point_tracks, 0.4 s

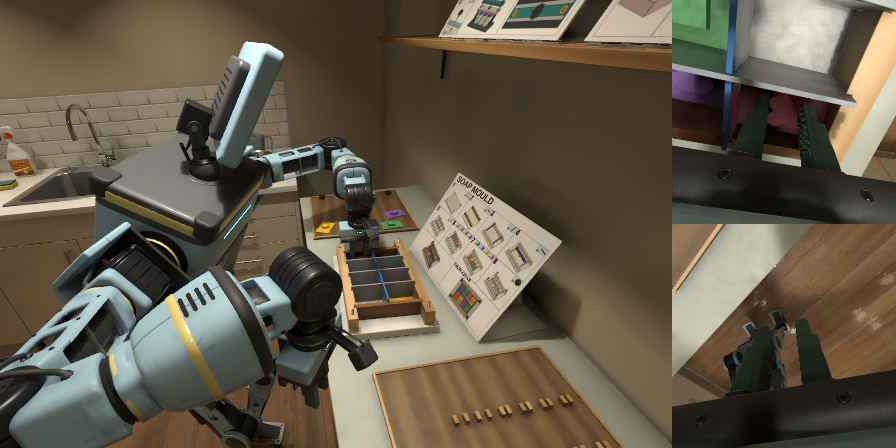R -29 252 520, 4 87 49, -38 47 -79, 22. L 71 104 1044, 4 87 49, -100 8 -5, 26. Base. Camera 674, -4 -87 -49
0: (309.6, 332.8, 0.461)
1: (321.5, 377.6, 0.537)
2: (309.7, 401.2, 0.503)
10: (357.7, 222.9, 0.985)
11: (350.7, 257.8, 1.042)
12: (365.7, 256.5, 1.045)
base: (0.000, 0.000, 0.000)

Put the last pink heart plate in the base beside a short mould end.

0: (309.6, 332.9, 0.461)
1: (321.4, 377.6, 0.537)
2: (309.6, 401.2, 0.503)
10: (357.7, 225.8, 0.990)
11: (354.8, 260.1, 1.048)
12: (361.6, 259.5, 1.049)
